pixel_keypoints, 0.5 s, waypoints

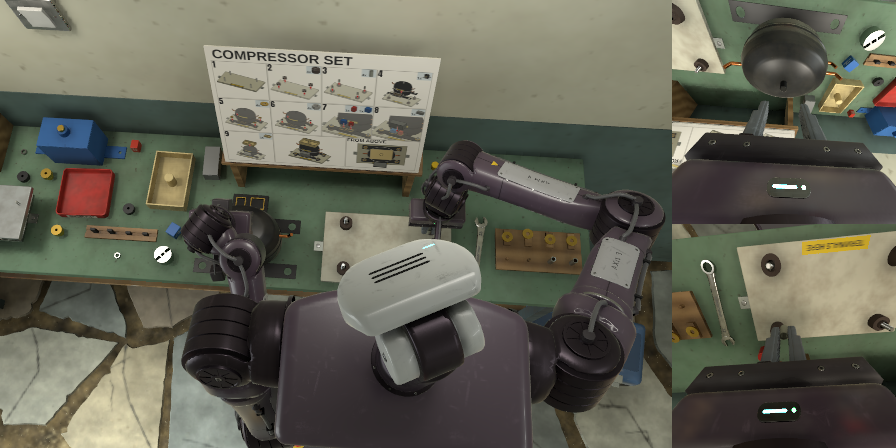R 208 10 1311, 0 32 95, -100 -5 2, 11. L -211 -11 1194, 2 -9 100, -100 -6 2, 44. Base. Camera 1339, 0 -32 -95

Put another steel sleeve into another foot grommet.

R520453508523484507512483507 L381499500380489500410492500 B500500500
